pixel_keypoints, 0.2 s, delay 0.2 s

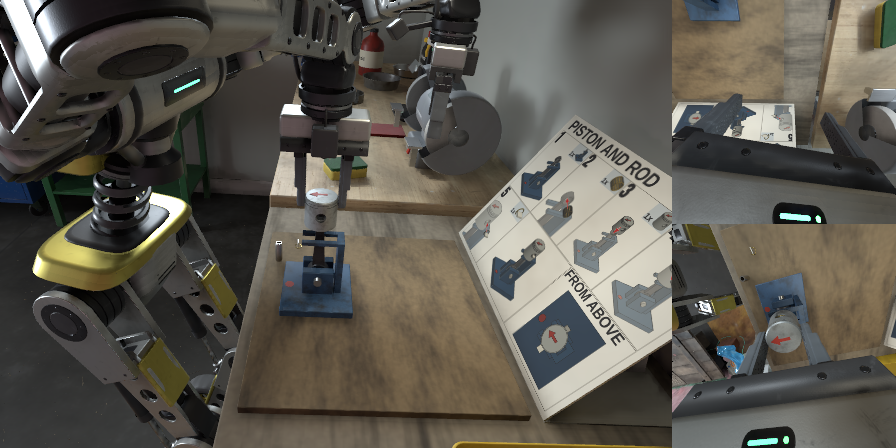R -20 -38 588, -6 84 53, 100 5 3, 46. L 166 -176 705, -7 84 53, 21 -51 83, 110. Base. Camera 471, 7 -84 -53

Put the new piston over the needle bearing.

R489347513466468512504472511 L612228500 B500500500
